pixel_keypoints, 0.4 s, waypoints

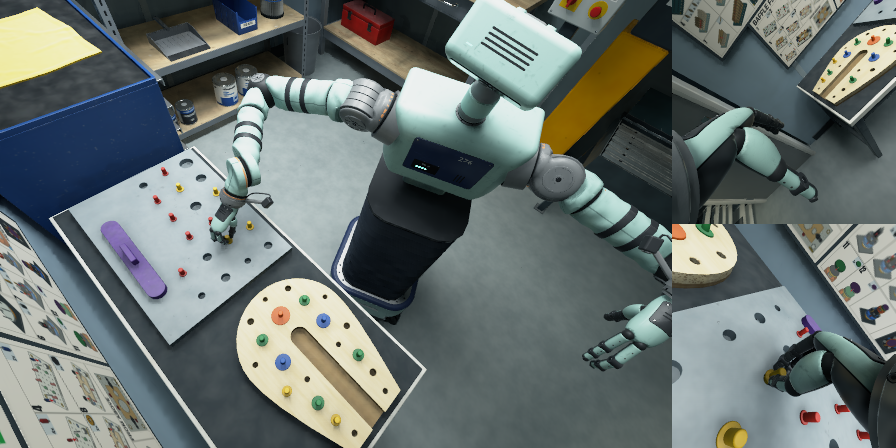R -293 37 825, -13 53 84, -62 62 -49, 5, tips 13 30 104, 18 49 105, 3 45 105. L 446 190 511, -13 53 84, 71 -55 45, 81, tips 13 10 103, 18 -89 104, 3 -90 105. Base. Camera 794, 13 -53 -84

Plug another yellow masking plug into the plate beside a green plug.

R381475476393509477388516482t500507498i500496498m500498499 L838638500771636501753700499 B500501500
